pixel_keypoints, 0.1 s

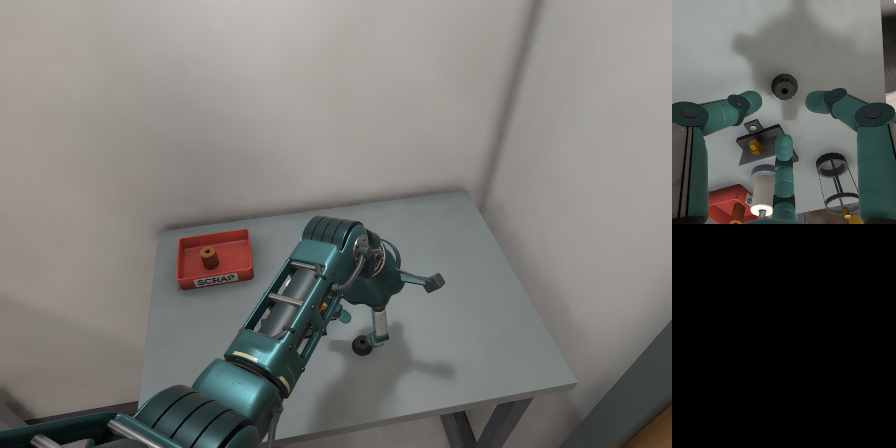R 47 152 743, 0 71 71, -68 52 -52, 46, tips 0 -31 152, 27 15 152, -27 16 152. Base. Camera 716, -1 -71 -71

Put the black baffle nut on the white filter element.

R531579515542628514513669512t500500500i500500500m500500500 B500500500
